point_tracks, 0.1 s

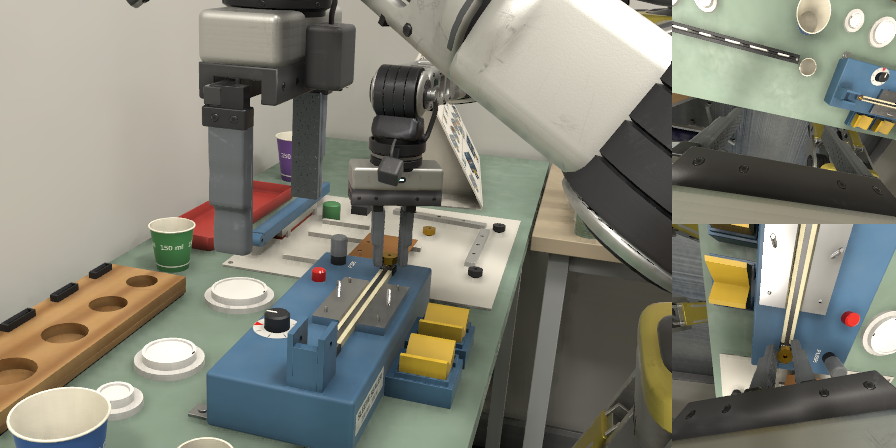R 69 40 999, -4 95 32, -100 -1 -8, 21. L -39 -13 499, -4 95 32, 31 -29 90, 110. Base. Camera 1261, 4 -95 -32
0: (394.9, 163.0, 0.960)
1: (405.0, 254.7, 1.000)
2: (373.2, 254.4, 0.997)
10: (276.0, 7.4, 0.460)
11: (307.7, 177.8, 0.558)
12: (228.8, 233.9, 0.440)
base: (0.000, 0.000, 0.000)

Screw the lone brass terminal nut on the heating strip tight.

0: (393.3, 163.4, 0.962)
1: (402.3, 256.6, 0.996)
2: (372.7, 253.0, 1.004)
10: (275.8, 7.1, 0.461)
11: (307.5, 177.4, 0.558)
12: (228.7, 233.1, 0.441)
